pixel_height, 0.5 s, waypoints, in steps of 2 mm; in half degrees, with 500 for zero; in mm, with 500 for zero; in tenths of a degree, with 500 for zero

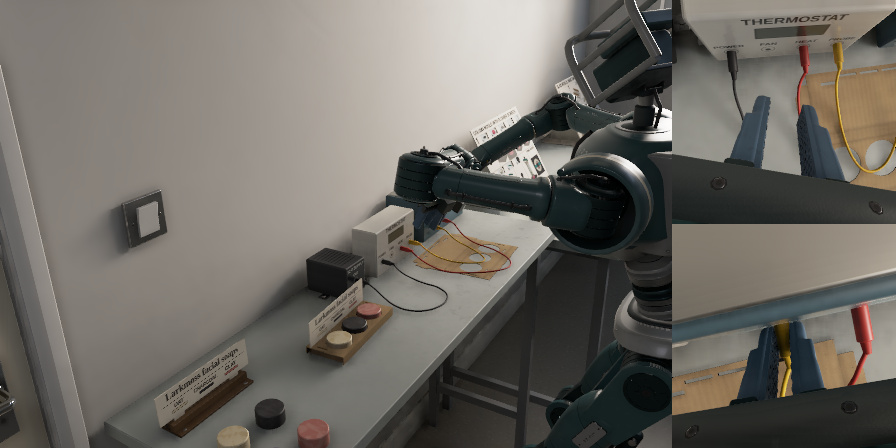R 253 708 1724, -36 90 25, 57 0 82, 11. L 188 604 1494, -31 86 41, 79 0 61, 24. Base. Camera 1604, -2 37 93, 100 4 0

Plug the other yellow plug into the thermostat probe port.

R434223448500500500515 L422220500 B500500500
